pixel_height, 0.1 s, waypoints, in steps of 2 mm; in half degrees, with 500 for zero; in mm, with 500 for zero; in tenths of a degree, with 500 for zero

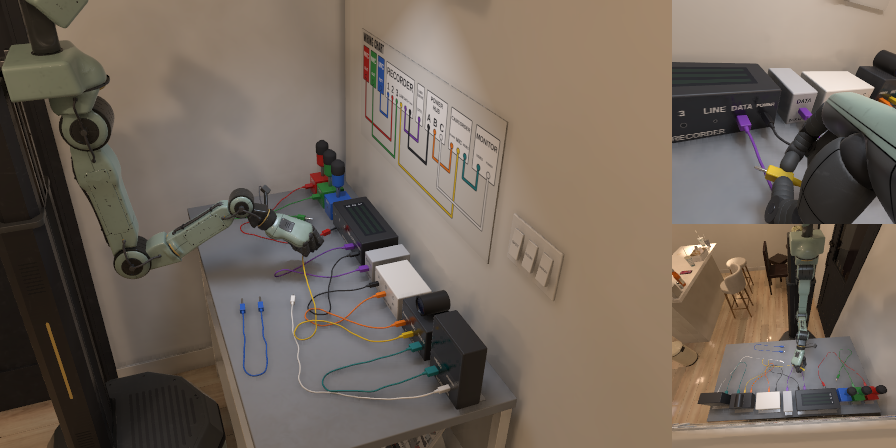R -95 1036 1561, 27 90 34, 91 -12 -40, 0, tips 23 42 128, 25 67 131, 8 54 76, -13 52 67. Base. Camera 1894, -1 52 85, 100 1 0

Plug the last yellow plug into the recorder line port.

R310246428499520497500t502515492i503485491m500499501r500500500 B500500501
